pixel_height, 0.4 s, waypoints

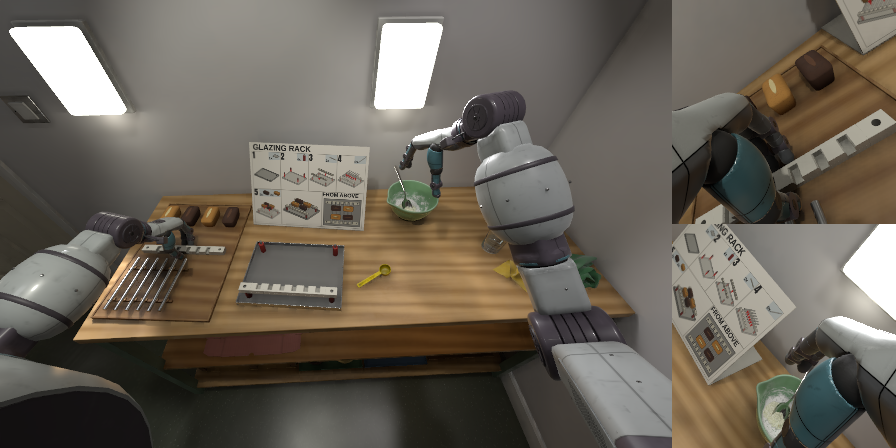R 239 445 599, 0 100 0, -43 0 90, 119, tips 21 -14 152, 30 130 154, 6 130 155. L -521 698 540, 0 100 0, -3 0 -100, 35, tips 21 -31 153, 33 -86 154, 9 -86 154. Base. Camera 726, 0 73 68, 100 0 0

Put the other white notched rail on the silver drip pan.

R419176281t500500500i500500500m500500500 L183248025500500500479t500495500i500506500m500507500 B500500500
